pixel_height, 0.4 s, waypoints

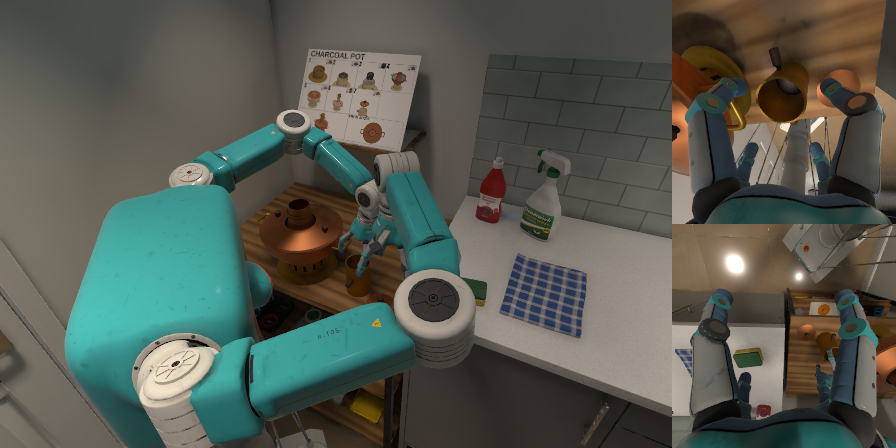R 86 539 604, 0 100 0, -29 0 96, 126, tips 0 -73 123, 72 0 123, 0 72 123, -72 0 123. L 31 723 871, -15 98 13, 99 16 0, 100, tips 0 57 123, 57 0 123, 0 -56 123, -56 0 123. Base. Camera 882, -3 58 81, 100 6 0

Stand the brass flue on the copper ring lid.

R392263344500500500500t500500500m500500500 L358264099500500500501t500500500i500500500m500499501r500500500 B500500500
